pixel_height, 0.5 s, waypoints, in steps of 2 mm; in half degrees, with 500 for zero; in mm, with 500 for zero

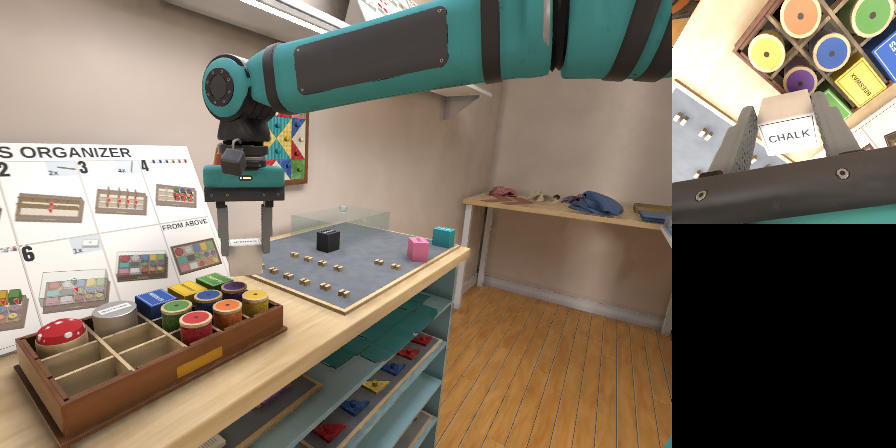R -132 160 522, 0 100 1, -95 1 -32, 49. Camera 1136, 1 22 97, 100 -4 0

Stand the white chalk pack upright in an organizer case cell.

R157298482500435500495
